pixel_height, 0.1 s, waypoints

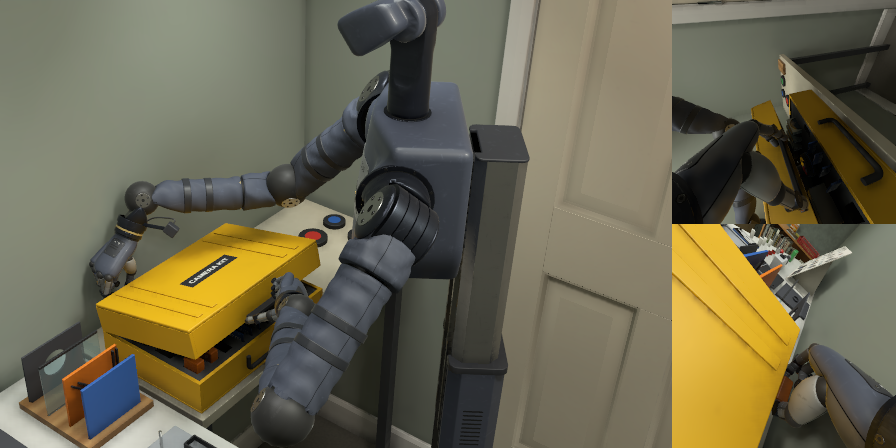R -433 1192 1597, -1 100 5, -58 3 -81, 19, tips 15 23 124, 14 69 125, 7 43 67, -10 40 59, -21 39 54. L -108 1134 1499, -69 54 49, -58 0 -81, 85, tips 17 5 125, 26 -95 127, 5 -95 126, -10 -43 56, -22 -42 51. Base. Camera 1290, 1 53 85, 100 -3 0

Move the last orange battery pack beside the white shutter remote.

R118273160500500500486t503531490i505470489m500500497r500501498l500501498 L268303158500500499485t499486502i497501500m502501500r500500500l501500501 B500500500
